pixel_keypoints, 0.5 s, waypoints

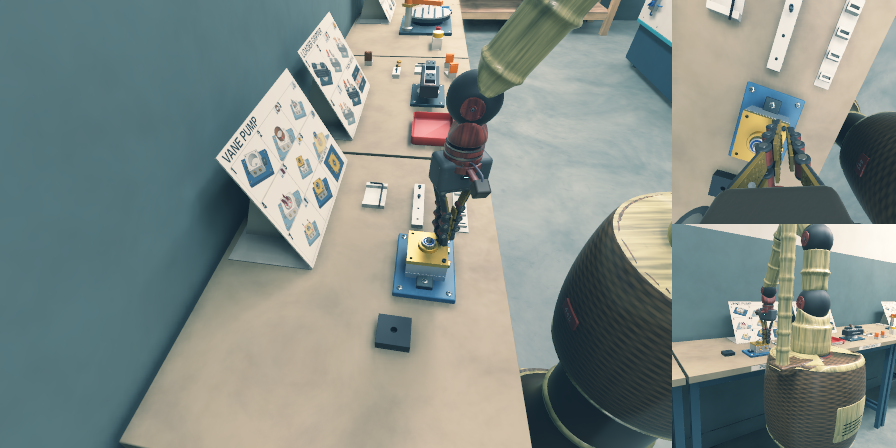R 220 16 762, 4 74 67, 98 -15 11, 6. Camera 613, -4 -74 -67

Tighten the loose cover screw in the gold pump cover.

R619437500598512499618508501
